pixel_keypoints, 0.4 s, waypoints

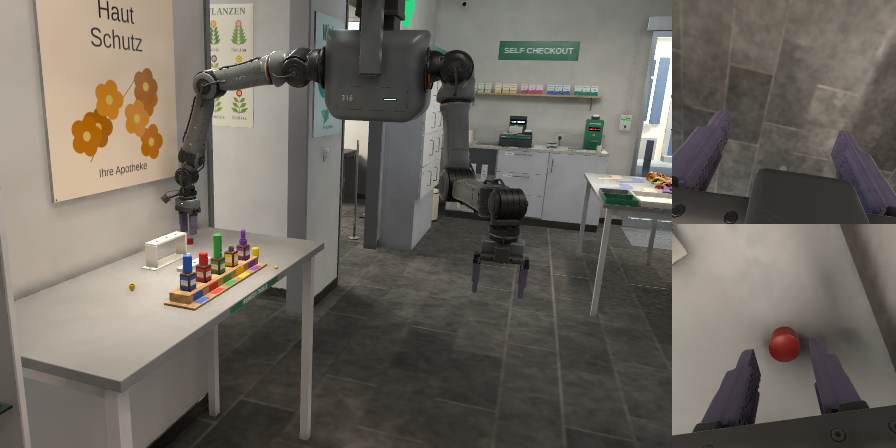R -563 24 2074, -3 97 24, -78 -18 60, 46. L 385 155 1292, -3 97 24, -96 -10 27, 94. Base. Camera 1473, 3 -97 -24

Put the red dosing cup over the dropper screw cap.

R352467502361514508346511495 L665523500 B500500500
